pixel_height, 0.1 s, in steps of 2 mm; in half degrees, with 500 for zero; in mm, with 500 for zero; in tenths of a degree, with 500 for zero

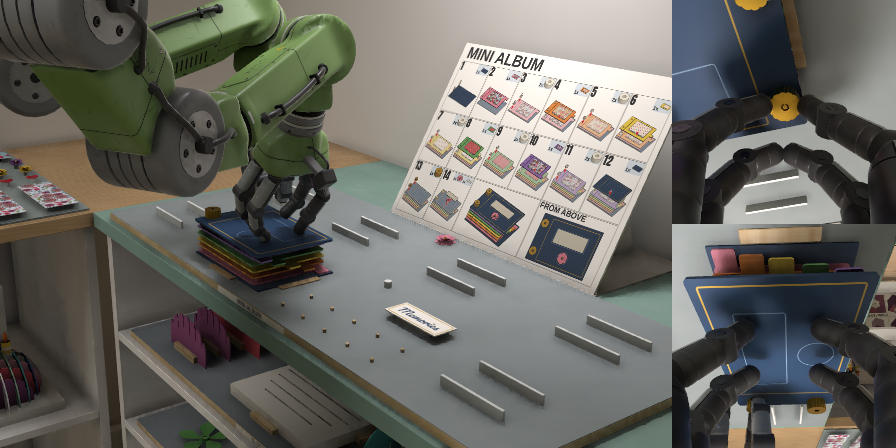R -76 394 1175, -21 93 30, -82 0 -57, 36, tips 18 -26 147, 18 26 147, -18 26 147, -18 -26 147. L -94 396 1292, 7 100 3, -33 0 95, 16, tips 19 16 146, 18 -16 146, -18 -7 143, -18 7 143. Base. Camera 1277, 0 32 95, 100 -1 0

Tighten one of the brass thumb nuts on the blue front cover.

R275221440500500500501t500500500i500501500m500500500r500500500 L268197440500555500485t499489495i500516493m500507497r500493497 B500500500
